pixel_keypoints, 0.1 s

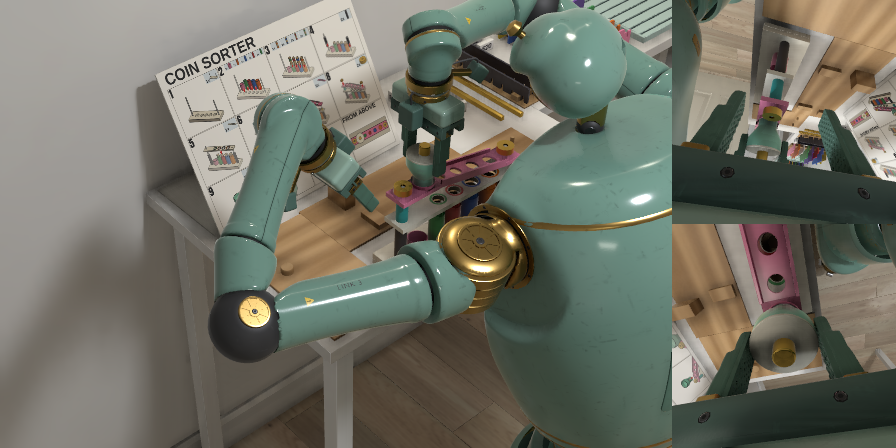R 136 -101 1721, 0 76 64, 64 49 -58, 55. L 23 -50 1646, 42 40 82, -66 -48 57, 70. Base. Camera 1241, 0 -76 -64

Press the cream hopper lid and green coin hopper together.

R591302499571384498602415500 L480393500 B500500500
